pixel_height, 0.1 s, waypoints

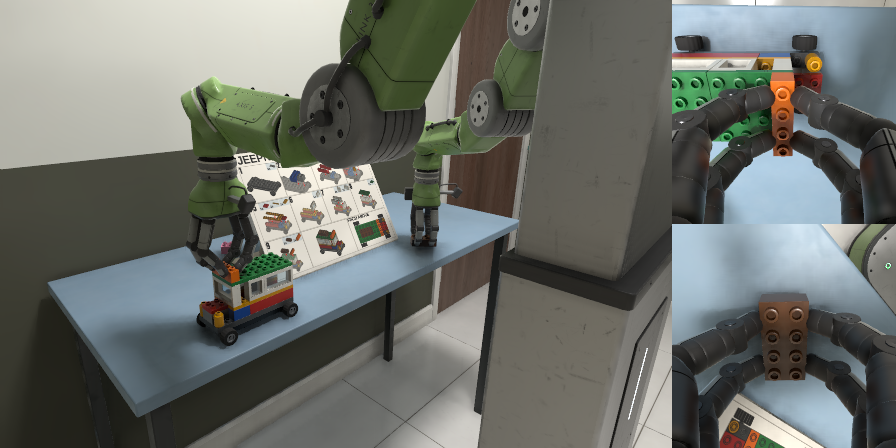R 229 382 1058, 1 100 0, -2 0 -100, 25, tips 18 -20 146, 18 21 146, -18 21 146, -18 -20 146. L -187 288 663, -1 100 0, -73 -1 -68, 9, tips 18 11 146, 18 -14 145, -18 -13 146, -18 12 146. Base. Camera 413, 0 31 95, 100 0 0

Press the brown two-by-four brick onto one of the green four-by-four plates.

R420231045500499500485t500522491i500468485m500469486r500531486 L224265122500500500491t500483492i500523489m500525488r500476488 B500500500
